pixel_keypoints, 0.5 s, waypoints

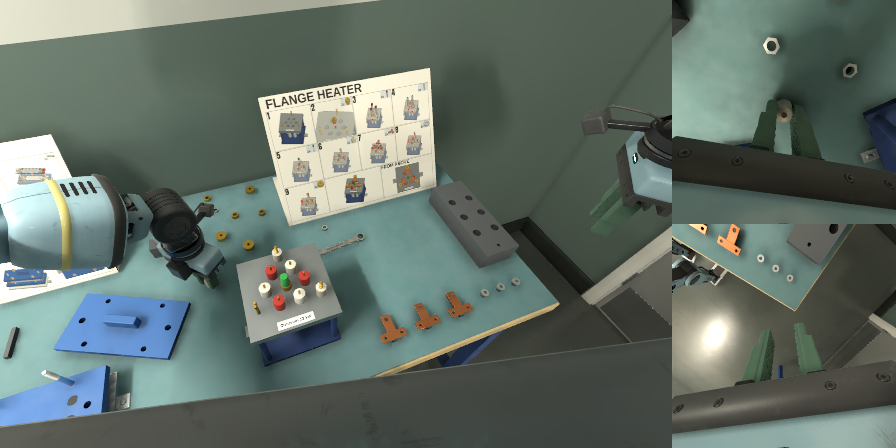R 400 -7 473, 1 64 77, 43 -70 57, 25. L -272 119 671, 0 64 77, 91 32 -27, 16. Base. Head -7 50. Camera 613, 0 -64 -77

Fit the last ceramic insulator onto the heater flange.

R827395500 L345506375373568396364561390 B500500500
